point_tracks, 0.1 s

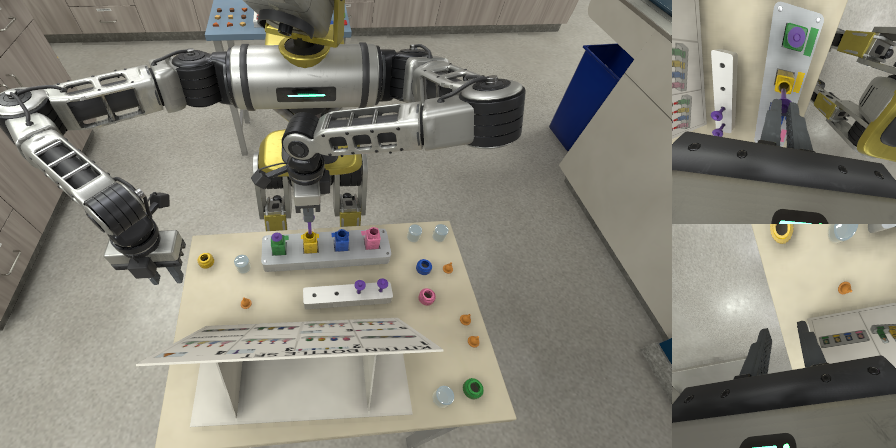R -326 102 697, -2 59 80, 100 -6 7, 34. L -59 -22 769, -2 59 80, -9 -80 59, 8. Base. Camera 1614, 2 -59 -81
0: (140.1, 241.5, 0.600)
1: (151.5, 276.8, 0.695)
2: (180.1, 274.9, 0.698)
10: (304.9, 172.8, 0.673)
11: (307.2, 207.4, 0.778)
12: (307.8, 217.9, 0.761)
base: (0.000, 0.000, 0.000)

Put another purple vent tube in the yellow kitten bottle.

0: (140.0, 241.6, 0.600)
1: (151.5, 276.8, 0.695)
2: (180.0, 275.0, 0.698)
10: (304.8, 184.1, 0.697)
11: (307.2, 217.5, 0.800)
12: (307.6, 225.0, 0.788)
